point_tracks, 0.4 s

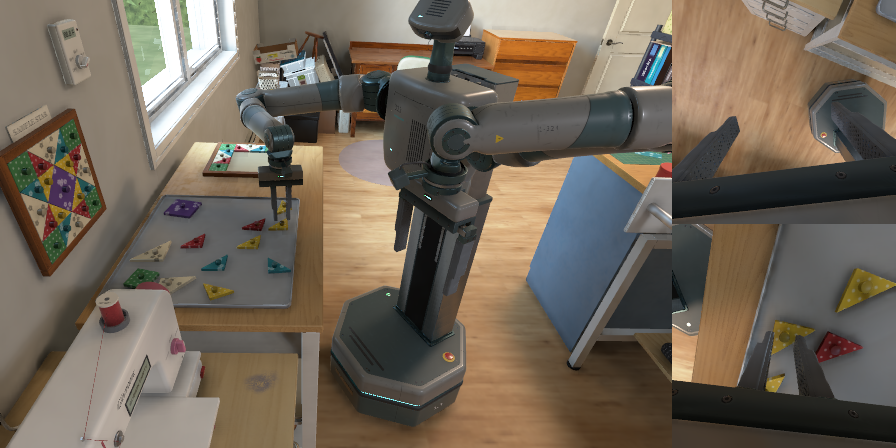R -171 -27 1284, -5 82 56, -98 7 -19, 28. L 163 76 753, -5 83 56, -51 -50 70, 128. Base. Camera 1594, 5 -83 -56
0: (279.7, 181.1, 1.217)
1: (288.5, 214.0, 1.289)
2: (273.1, 215.1, 1.280)
10: (434.7, 209.1, 0.686)
11: (398.1, 242.4, 0.805)
12: (451.2, 288.2, 0.702)
base: (0.000, 0.000, 0.000)

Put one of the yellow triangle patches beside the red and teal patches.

0: (279.6, 183.6, 1.221)
1: (288.3, 216.2, 1.293)
2: (273.0, 217.4, 1.284)
10: (434.7, 209.1, 0.686)
11: (398.0, 242.5, 0.805)
12: (451.1, 288.3, 0.702)
